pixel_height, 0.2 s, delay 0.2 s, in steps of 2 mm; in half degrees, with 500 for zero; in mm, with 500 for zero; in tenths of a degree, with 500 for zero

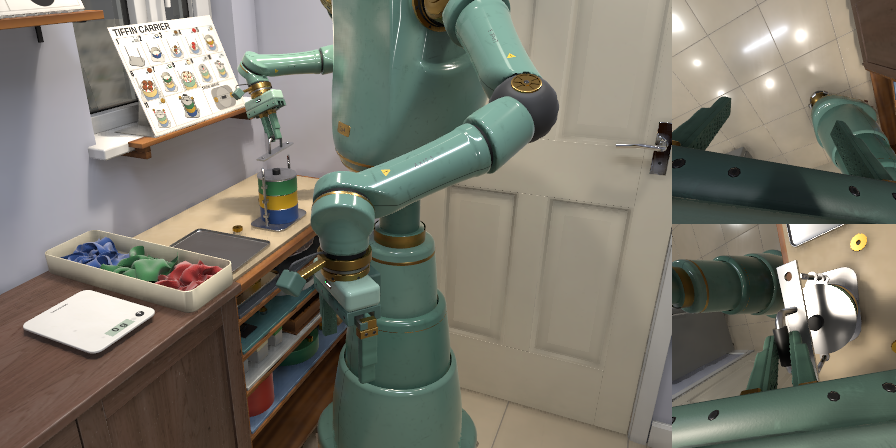R -188 437 1651, 27 88 -39, -81 43 40, 14. L 2 480 677, 0 100 0, -41 0 91, 110. Base. Camera 1489, -1 40 92, 100 3 0

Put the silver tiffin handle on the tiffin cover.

R274144513499501500486 L346347504 B500500500
